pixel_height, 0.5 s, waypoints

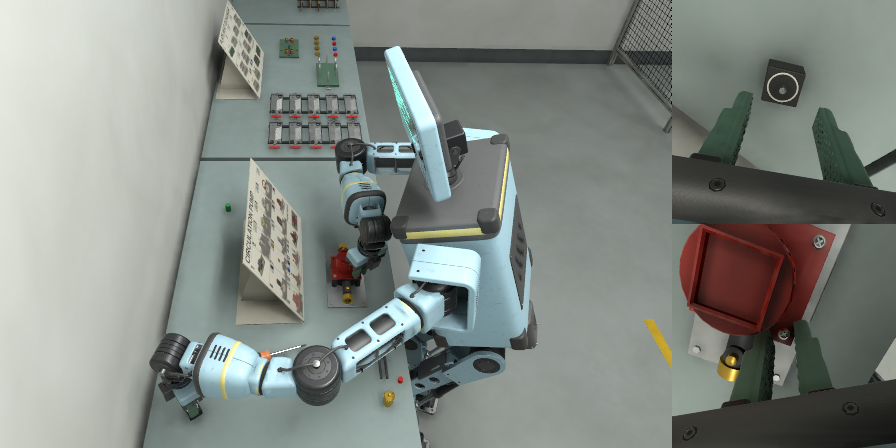R 120 1191 1003, -13 99 11, 81 4 59, 17. L -300 1196 590, 1 100 0, 61 -1 -79, 50. Base. Camera 1260, 3 70 71, 100 -4 0

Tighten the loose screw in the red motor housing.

R359271070516380486495 L186401065 B500500500
